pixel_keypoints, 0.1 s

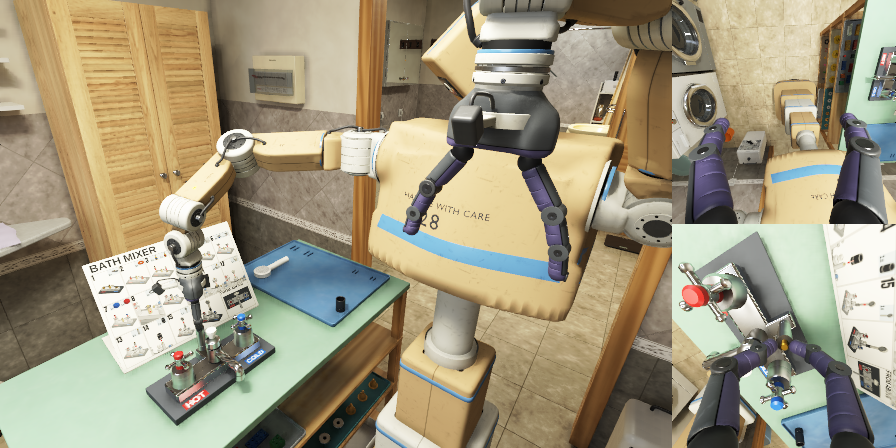R -352 253 948, -1 92 40, -40 -37 84, 13, tips 0 -15 145, 0 14 146. L 144 19 376, -2 92 39, -78 -26 57, 126, tips 0 75 146, 0 -74 147. Base. Camera 759, 1 -91 -40

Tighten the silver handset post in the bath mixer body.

R356586500363652497362639504t500499501i500501501 L663345500
